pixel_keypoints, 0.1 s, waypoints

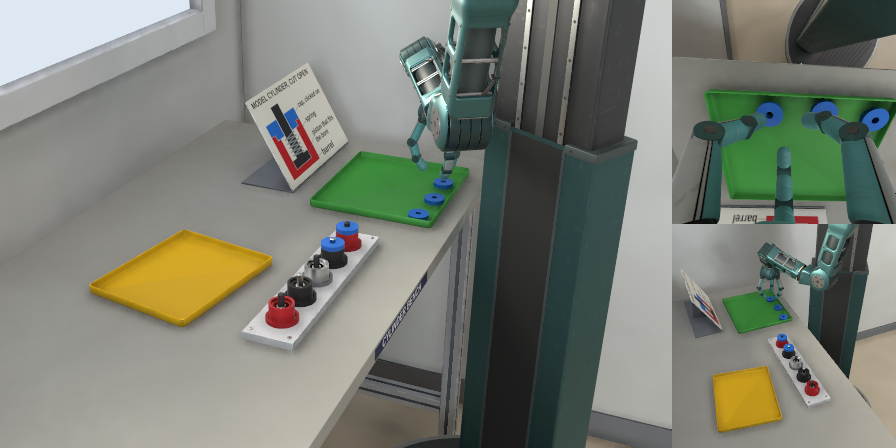R 208 -117 1804, -1 90 44, -76 28 -59, 48, tips 0 -33 152, 28 16 153, -28 16 153. Base. Camera 1576, 1 -90 -45

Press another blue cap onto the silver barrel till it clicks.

R609330510618408511592421510t500500500i500500499m501499500 B500500500
